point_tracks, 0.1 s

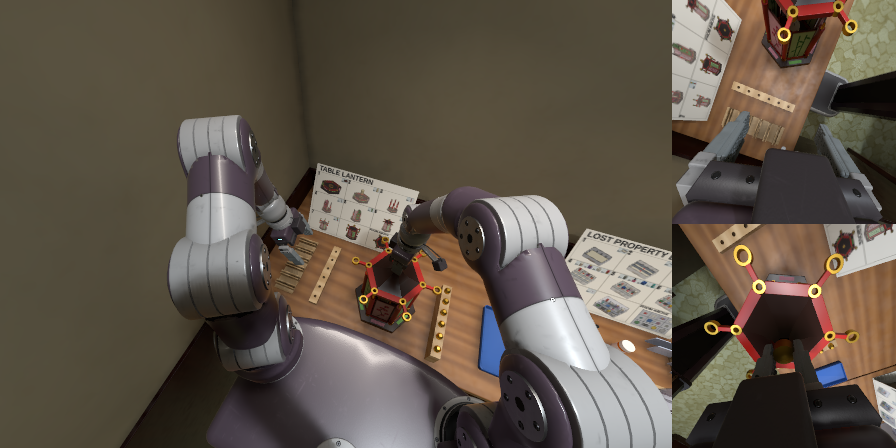R 184 119 768, 0 58 81, 61 -64 46, 27. L -98 65 794, 35 60 72, -19 80 -57, 94. Base. Camera 1816, 0 -58 -81
0: (408.6, 242.4, 0.671)
1: (395.0, 270.4, 0.757)
2: (403.3, 258.7, 0.779)
10: (282.0, 220.6, 0.707)
11: (296.8, 262.1, 0.761)
12: (306.8, 229.5, 0.826)
base: (0.000, 0.000, 0.000)

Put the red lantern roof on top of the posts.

0: (408.9, 241.7, 0.672)
1: (397.6, 266.4, 0.764)
2: (401.1, 261.4, 0.774)
10: (282.4, 220.2, 0.709)
11: (297.1, 261.7, 0.763)
12: (307.2, 229.1, 0.828)
